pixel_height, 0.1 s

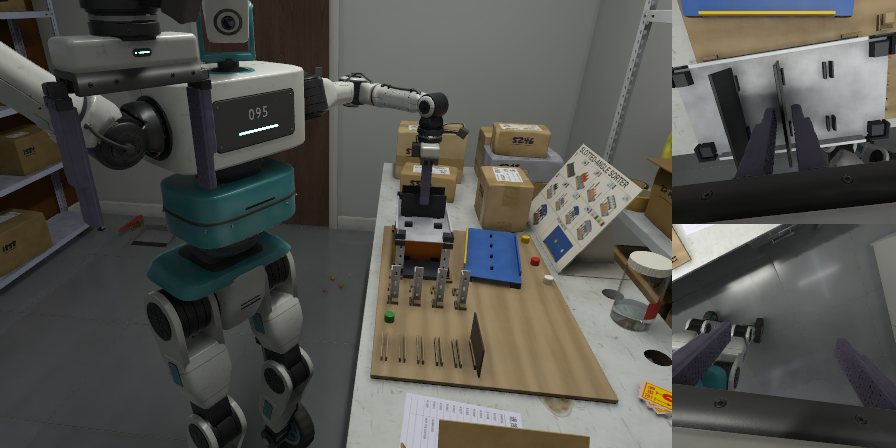R -202 196 478, 0 100 0, -64 0 -76, 128. L 252 496 1197, 0 100 0, -14 0 -99, 20. Base. Camera 684, 0 44 90, 100 -1 0

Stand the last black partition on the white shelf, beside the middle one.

L423194198500500500500
